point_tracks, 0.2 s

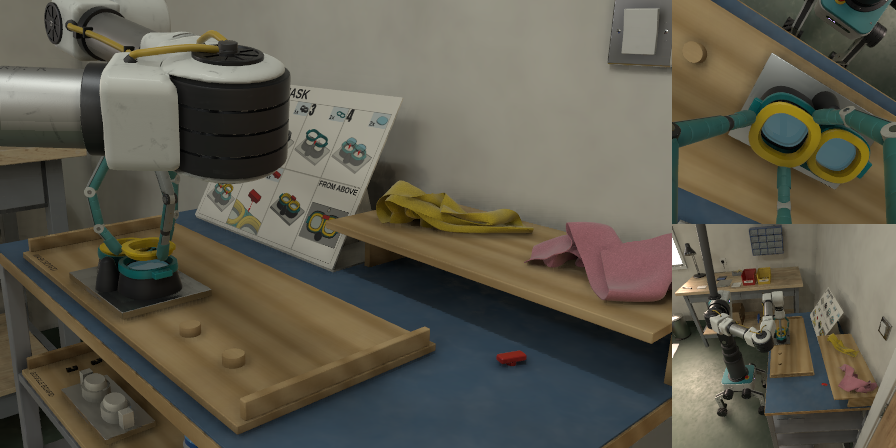R -257 29 940, -1 96 28, -65 -22 73, 67, tips 0 -39 199, 35 20 199, -35 20 199. Base. Camera 380, 1 -96 -28
0: (141.7, 157.4, 0.906)
1: (162.3, 251.9, 0.908)
2: (133.7, 236.4, 0.972)
3: (0.000, -0.039, 0.199)
4: (0.035, 0.020, 0.199)
5: (-0.035, 0.020, 0.199)
base: (0.000, 0.000, 0.000)

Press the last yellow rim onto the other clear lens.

0: (141.3, 162.5, 0.907)
1: (159.4, 255.4, 0.915)
2: (135.7, 242.0, 0.968)
3: (0.000, -0.033, 0.198)
4: (0.025, 0.014, 0.197)
5: (-0.025, 0.015, 0.197)
